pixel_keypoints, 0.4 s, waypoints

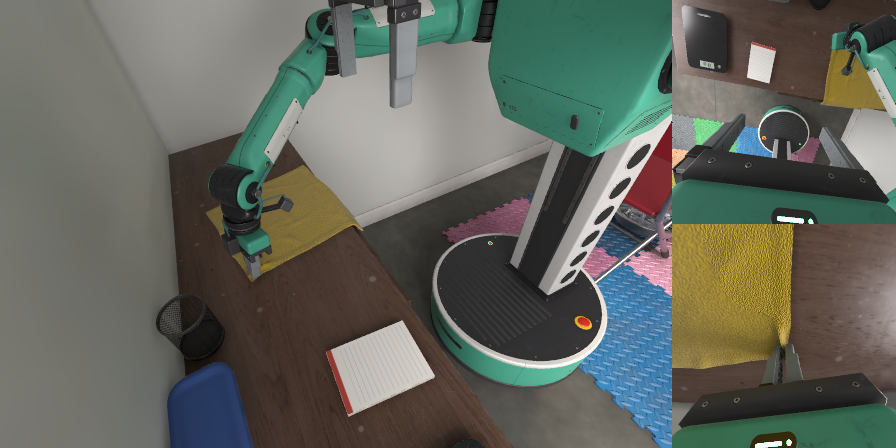R -180 101 696, 0 80 60, 66 45 -60, 6. L 38 -162 351, 12 73 67, -40 -58 71, 110. Camera 1342, -12 -72 -68

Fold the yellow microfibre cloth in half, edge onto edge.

R409503503415564501420571507 L526102500
